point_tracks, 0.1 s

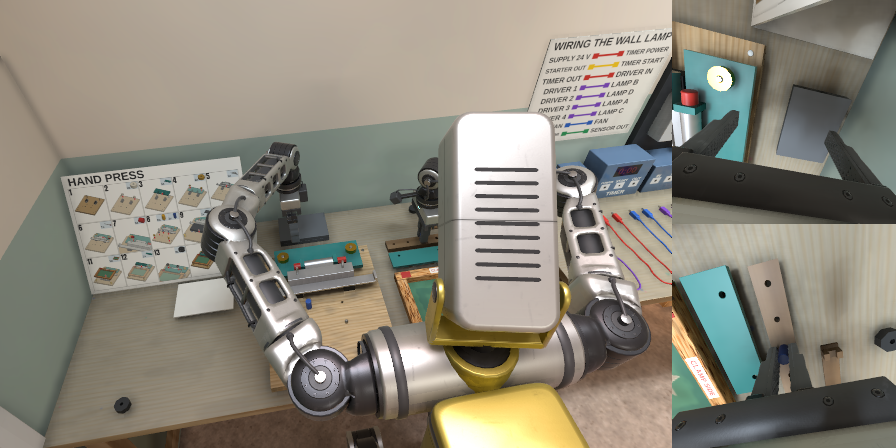R 238 31 1100, 3 73 68, -17 -67 72, 13. L -114 -4 1067, 3 73 68, -17 -67 72, 110. Base. Camera 814, -3 -73 -68
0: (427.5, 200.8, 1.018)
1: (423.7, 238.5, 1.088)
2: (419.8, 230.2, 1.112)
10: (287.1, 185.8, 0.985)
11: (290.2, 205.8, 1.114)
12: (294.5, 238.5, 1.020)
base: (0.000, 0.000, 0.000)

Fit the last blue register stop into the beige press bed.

0: (427.5, 200.6, 1.018)
1: (423.4, 237.5, 1.090)
2: (420.2, 230.8, 1.109)
10: (287.1, 185.8, 0.985)
11: (290.2, 205.9, 1.114)
12: (294.5, 238.5, 1.020)
